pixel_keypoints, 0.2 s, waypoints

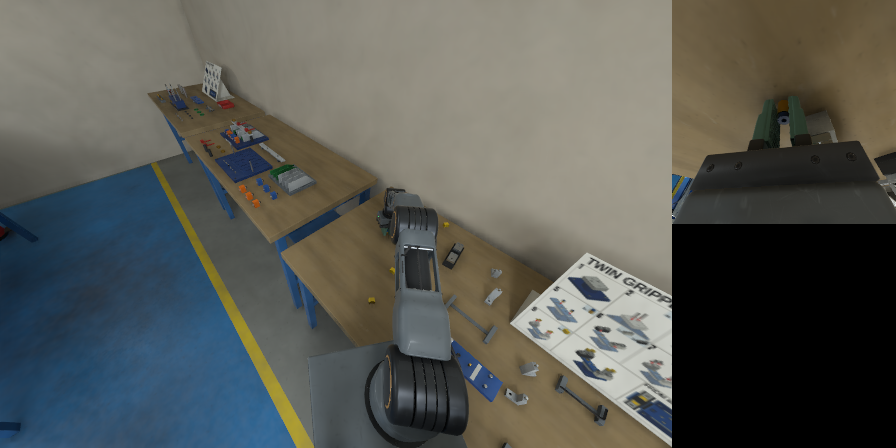R 224 29 993, 0 69 72, 98 -13 13, 15. Base. Head -10 46. Camera 763, 0 -69 -72

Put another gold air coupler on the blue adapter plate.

R554476460546508465551507463 B500500500 E501500
